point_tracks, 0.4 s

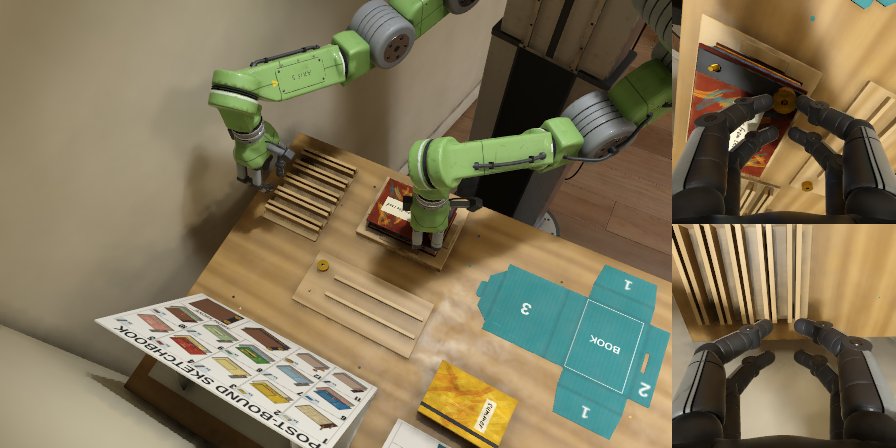R -143 -102 1071, 9 45 89, -49 80 -36, 20, tips 19 -18 146, 18 18 147, -18 18 146, -18 -18 146. L 180 18 1032, 9 45 89, -10 89 -44, 20, tips 18 18 146, 18 -18 146, -18 -13 145, -18 13 145. Base. Camera 1014, -9 -45 -89
0: (252.8, 139.8, 0.965)
1: (271.4, 167.0, 1.078)
2: (261.3, 181.5, 1.064)
3: (0.019, -0.018, 0.146)
4: (0.018, 0.018, 0.147)
5: (-0.018, 0.018, 0.146)
6: (-0.018, -0.018, 0.146)
10: (429.1, 203.2, 0.926)
11: (424.6, 241.2, 1.023)
12: (425.0, 223.3, 1.041)
13: (0.018, 0.018, 0.146)
14: (0.018, -0.018, 0.146)
15: (-0.018, -0.013, 0.145)
16: (-0.018, 0.013, 0.145)
base: (0.000, 0.000, 0.000)

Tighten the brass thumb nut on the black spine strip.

0: (252.8, 139.7, 0.965)
1: (271.4, 167.0, 1.078)
2: (261.3, 181.4, 1.064)
5: (-0.018, 0.019, 0.146)
6: (-0.018, -0.018, 0.147)
10: (433.2, 197.1, 0.931)
11: (423.9, 229.5, 1.035)
12: (433.3, 223.4, 1.039)
13: (0.018, 0.011, 0.145)
14: (0.018, -0.008, 0.144)
15: (-0.018, -0.008, 0.144)
16: (-0.018, 0.007, 0.144)
